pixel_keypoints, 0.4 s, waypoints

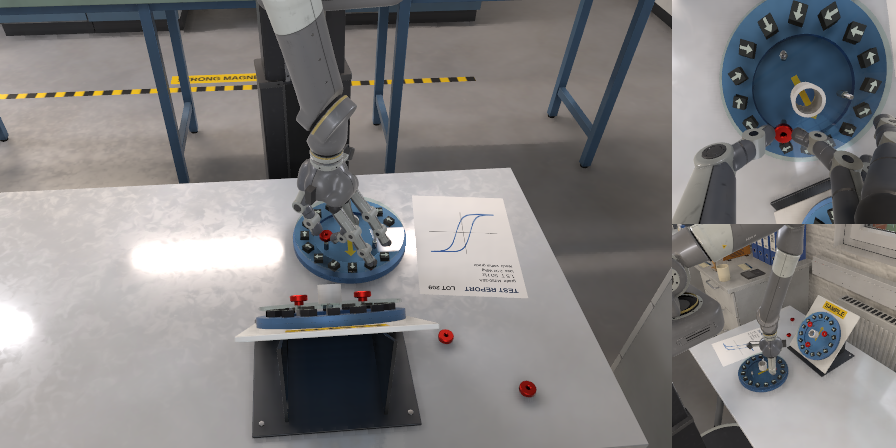R -19 14 1151, -1 73 69, 86 35 -36, 21, tips 0 -24 175, 30 117 163, 0 20 177, -30 116 164. Base. Camera 1600, 1 -73 -69

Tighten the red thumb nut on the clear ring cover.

R489442500487503502491515499t500506499i500487508m500492498r500488508 B500500500
